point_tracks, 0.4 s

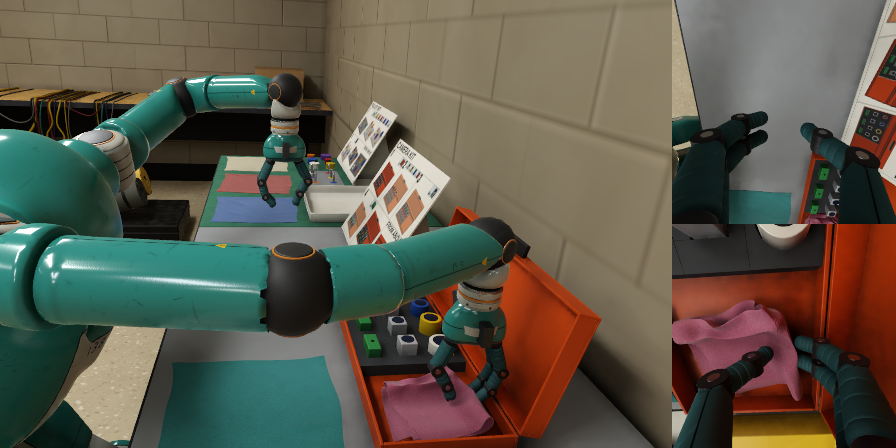R 190 247 772, -6 94 33, 99 1 15, 23, tips 0 -20 146, 12 20 147, -12 19 147. L -116 -56 1156, -5 94 33, 99 -1 17, 36, tips 0 27 145, 12 -26 146, -12 -26 146. Base. Camera 518, 5 -94 -34
0: (474.4, 317.8, 0.732)
1: (449.0, 389.4, 0.769)
2: (476.4, 388.3, 0.775)
3: (0.000, -0.020, 0.146)
4: (0.012, 0.020, 0.147)
5: (-0.012, 0.019, 0.147)
10: (283.6, 144.4, 1.116)
11: (295.4, 197.8, 1.161)
12: (270.3, 197.9, 1.151)
13: (0.000, 0.027, 0.145)
14: (0.012, -0.026, 0.146)
15: (-0.012, -0.026, 0.146)
base: (0.000, 0.000, 0.000)

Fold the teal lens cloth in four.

0: (475.1, 317.7, 0.733)
1: (450.0, 389.2, 0.770)
2: (476.8, 388.1, 0.776)
3: (0.000, -0.020, 0.145)
4: (0.012, 0.019, 0.146)
5: (-0.012, 0.020, 0.147)
